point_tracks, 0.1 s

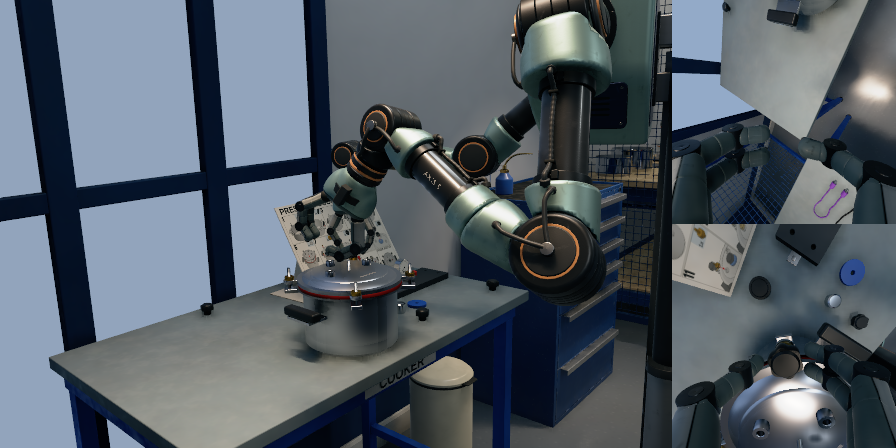R 42 58 1514, 4 98 20, 98 0 -20, 40, tips 0 -29 146, 12 28 146, -12 28 147. L -29 38 993, -48 76 44, 74 62 -27, 25, tips 0 22 130, 12 -20 131, -12 -20 130. Base. Camera 556, -4 -98 -20
0: (349.5, 199.5, 1.490)
1: (339.7, 245.9, 1.520)
2: (363.1, 246.0, 1.508)
3: (0.000, -0.029, 0.146)
4: (0.012, 0.028, 0.146)
5: (-0.012, 0.028, 0.147)
10: (352.6, 189.0, 0.940)
11: (327.4, 254.0, 0.987)
12: (307.8, 237.1, 0.999)
13: (0.000, 0.022, 0.130)
14: (0.012, -0.020, 0.131)
15: (-0.012, -0.020, 0.130)
base: (0.000, 0.000, 0.000)

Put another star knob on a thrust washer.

0: (349.6, 197.9, 1.489)
1: (339.8, 244.4, 1.520)
2: (363.3, 244.5, 1.507)
3: (0.000, -0.030, 0.146)
10: (352.6, 189.0, 0.940)
11: (327.3, 253.9, 0.987)
12: (307.8, 237.1, 0.999)
14: (0.012, -0.021, 0.130)
